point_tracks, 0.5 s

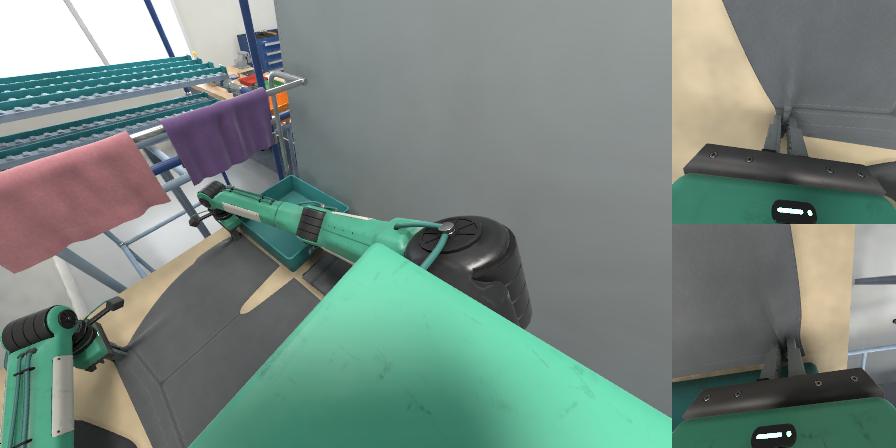R -389 47 868, 0 67 74, -76 -48 43, 11. L -580 345 598, 0 67 75, 77 48 -43, 9. Base. Head -50 48. Camera 693, 0 -67 -75
0: (223.2, 213.3, 0.778)
1: (236.8, 237.1, 0.861)
2: (232.3, 233.1, 0.874)
10: (79.4, 340.1, 0.508)
11: (119.5, 356.5, 0.591)
12: (115.7, 348.5, 0.604)
base: (0.000, 0.000, 0.000)
head: (-0.874, 0.838)

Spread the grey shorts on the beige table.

0: (224.5, 214.1, 0.779)
1: (237.8, 237.5, 0.862)
2: (233.7, 233.9, 0.874)
10: (81.4, 341.5, 0.509)
11: (120.9, 358.0, 0.591)
12: (117.1, 350.1, 0.604)
